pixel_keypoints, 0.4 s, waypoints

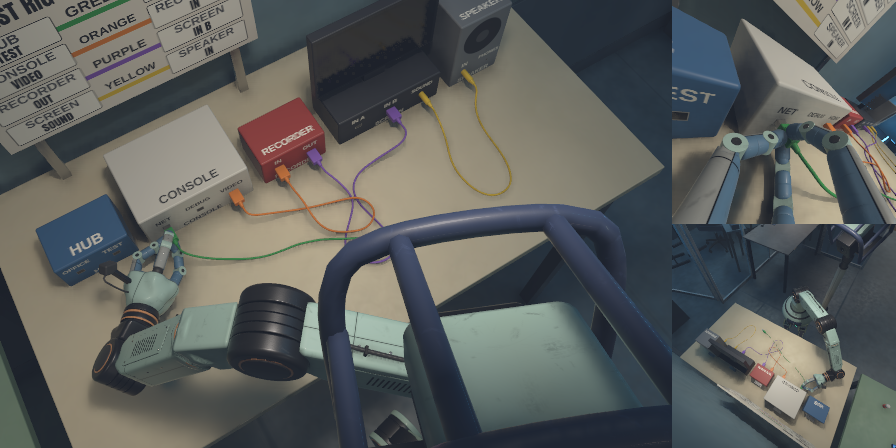R -309 32 1179, 12 -78 61, 99 2 -16, 5, tips 0 -4 142, 12 5 145, -12 5 145. Base. Camera 1113, -2 -43 -90

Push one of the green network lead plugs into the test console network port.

R312603506326520504336520504t500504497i481495489m520494489 B499500500
